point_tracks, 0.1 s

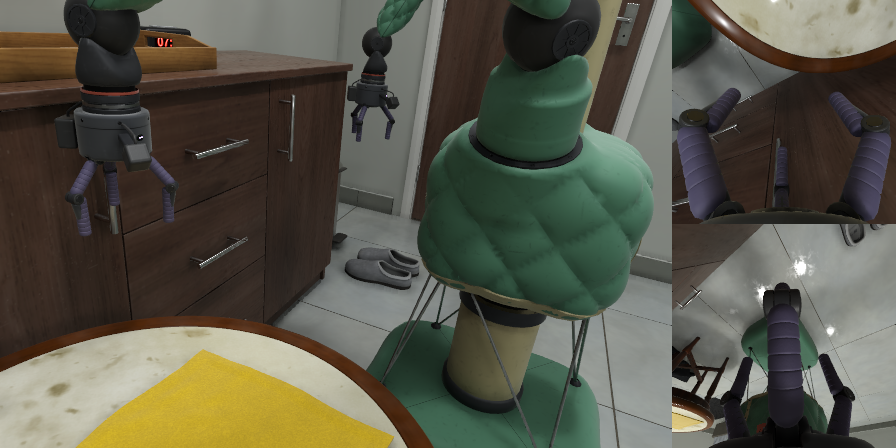R 84 -236 1271, -8 91 40, 43 -33 84, 102. L -283 -5 617, -8 91 40, -43 33 -84, 102. Camera 912, 9 -91 -40
0: (370.4, 92.1, 1.223)
1: (356.9, 140.9, 1.219)
2: (373.4, 133.4, 1.322)
10: (113.6, 129.6, 0.570)
11: (82.5, 234.9, 0.566)
12: (157.4, 205.6, 0.669)

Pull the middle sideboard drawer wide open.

hold
